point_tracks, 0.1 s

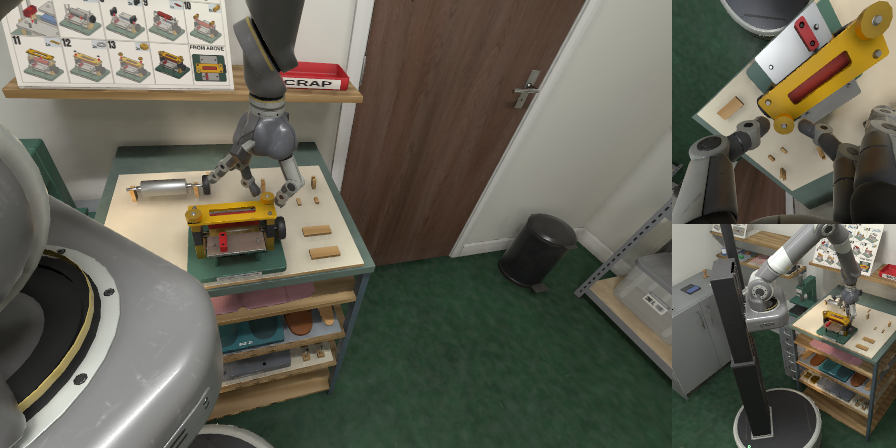R -142 -66 679, -14 73 67, -90 -37 22, 37, tips 0 -31 175, 30 115 165, 0 30 178, -30 115 165. Base. Camera 1374, 13 -74 -66
0: (266.3, 138.8, 0.600)
1: (278.3, 196.0, 0.673)
2: (254.7, 186.3, 0.686)
3: (0.000, -0.031, 0.175)
4: (0.030, 0.115, 0.165)
5: (0.000, 0.030, 0.178)
6: (-0.030, 0.115, 0.165)
base: (0.000, 0.000, 0.000)

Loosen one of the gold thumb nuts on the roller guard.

0: (266.4, 138.6, 0.599)
1: (273.5, 198.7, 0.664)
2: (259.4, 183.8, 0.694)
4: (0.030, 0.121, 0.161)
6: (-0.030, 0.121, 0.161)
